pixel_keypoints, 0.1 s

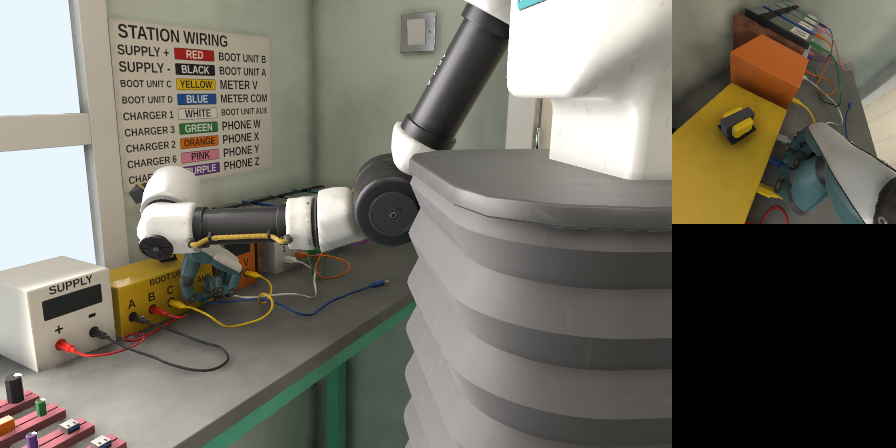R -223 133 931, -23 94 26, 60 -8 79, 0, tips 17 38 106, 19 56 107, 6 43 69, -10 40 63, -21 39 57. Base. Camera 361, 0 -97 -23

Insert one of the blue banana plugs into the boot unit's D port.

R379508493361611492373607496t501496500i500504501m500500501r500500502l500500502
